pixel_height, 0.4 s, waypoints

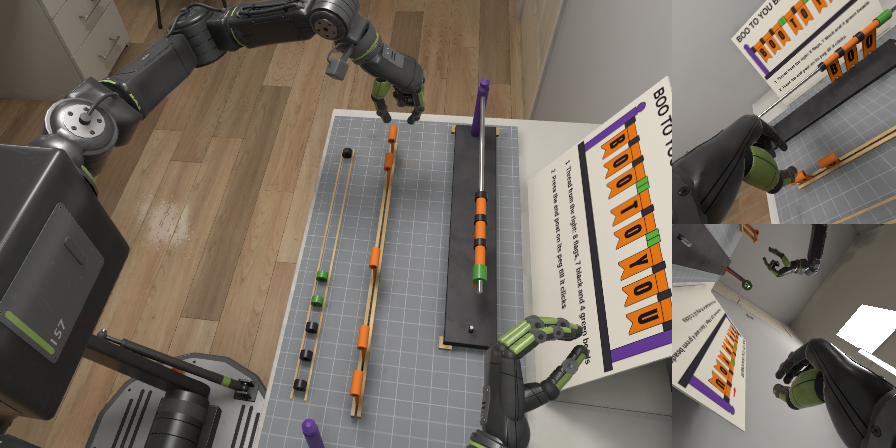R 220 606 257, 91 -12 40, -42 -27 87, 6, tips 15 36 125, 21 58 125, 4 58 125, -13 58 122, -28 60 109. L 61 700 736, 0 100 0, -99 0 16, 15, tips 15 -26 124, 15 -68 125, 6 -43 74, -10 -40 66, -21 -39 59. Base. Camera 844, -6 81 59, 100 7 0

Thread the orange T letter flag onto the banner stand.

R570345238500500499501i500500500m500499501r500500500l500501500 L391123104500501500501t500500500i500500500m500500500r500500500l501500500 B500500500
